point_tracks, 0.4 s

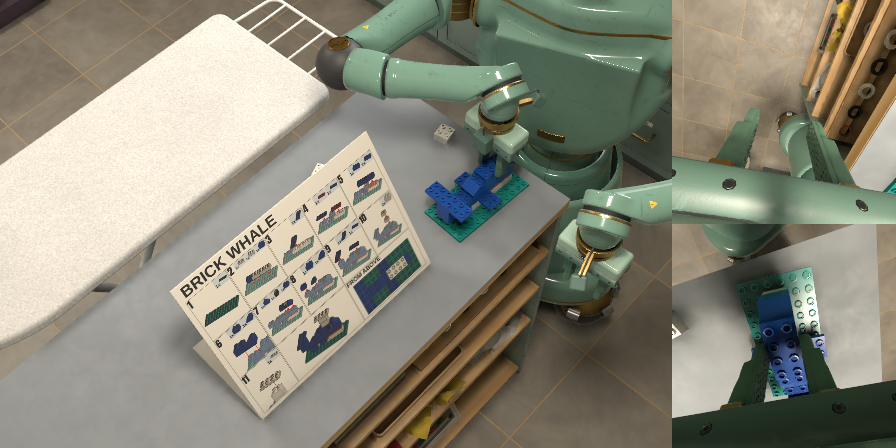R 293 -113 1551, 8 55 83, 66 60 -46, 31. L 423 99 1410, 9 54 83, -73 -53 43, 48. Base. Camera 2179, -8 -55 -83
0: (496.3, 120.9, 1.451)
1: (480.9, 154.9, 1.563)
2: (501.3, 170.4, 1.539)
10: (595.4, 244.1, 1.310)
11: (566.2, 269.8, 1.425)
12: (600.8, 292.2, 1.396)
base: (0.000, 0.000, 0.000)

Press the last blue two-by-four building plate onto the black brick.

0: (496.3, 123.0, 1.455)
1: (487.2, 161.0, 1.560)
2: (495.1, 167.1, 1.551)
10: (595.1, 244.9, 1.310)
11: (565.9, 270.5, 1.425)
12: (600.5, 292.9, 1.395)
